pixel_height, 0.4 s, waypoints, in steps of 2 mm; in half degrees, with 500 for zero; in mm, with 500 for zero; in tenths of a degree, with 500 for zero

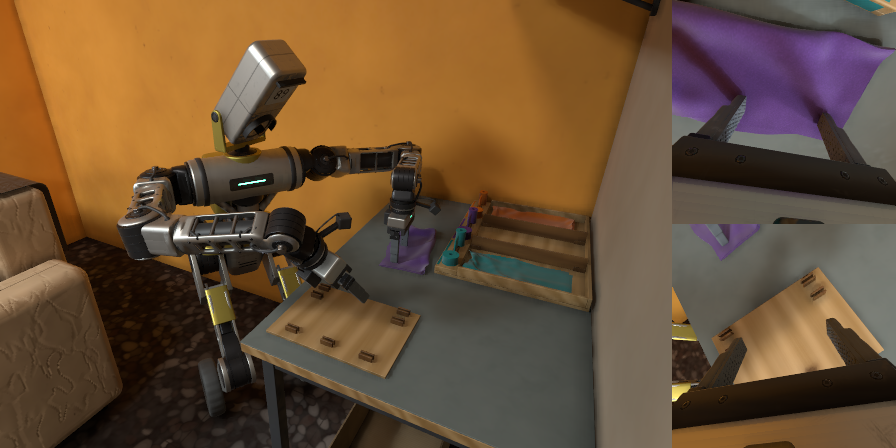R 12 471 694, 47 79 39, 64 0 -77, 100. L 172 566 999, 0 100 0, -40 0 -92, 90. Base. Camera 1321, 0 44 90, 100 1 0

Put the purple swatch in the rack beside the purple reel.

R343283425 L399238393500500500501 B500500500
